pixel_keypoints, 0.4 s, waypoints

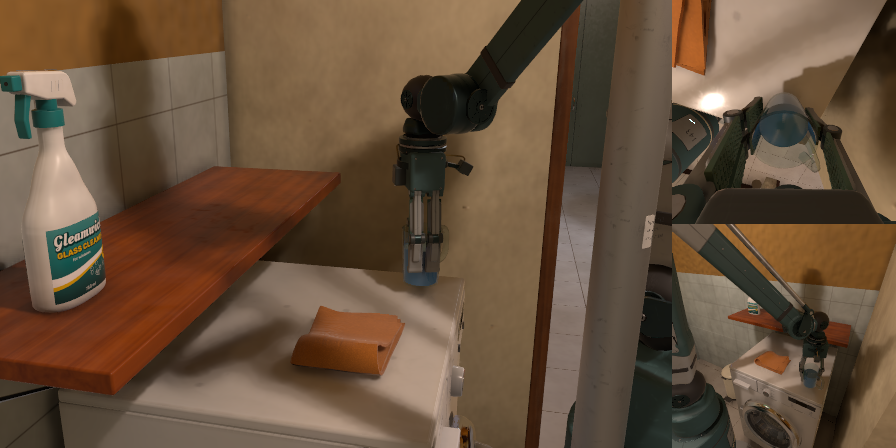R 164 59 1332, 0 96 29, -10 -28 95, 72. Camera 1371, -1 -96 -29

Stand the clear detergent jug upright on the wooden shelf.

R557350492560449496552434490
